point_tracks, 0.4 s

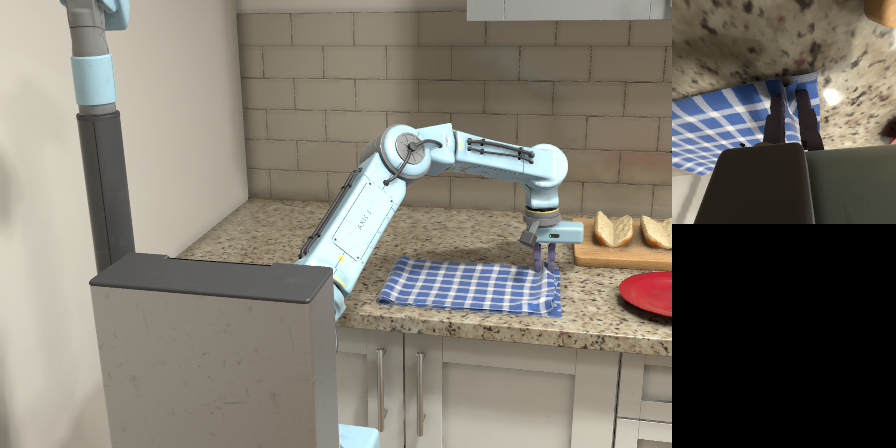R 400 81 1646, 6 95 30, 96 3 -27, 13. Base. Camera 1541, -3 -95 -32
0: (540.7, 205.7, 1.610)
1: (531.2, 264.3, 1.651)
2: (548.6, 265.0, 1.642)
base: (0.000, 0.000, 0.000)

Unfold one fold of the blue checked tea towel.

0: (540.8, 204.3, 1.610)
1: (532.7, 263.0, 1.650)
2: (547.4, 263.5, 1.642)
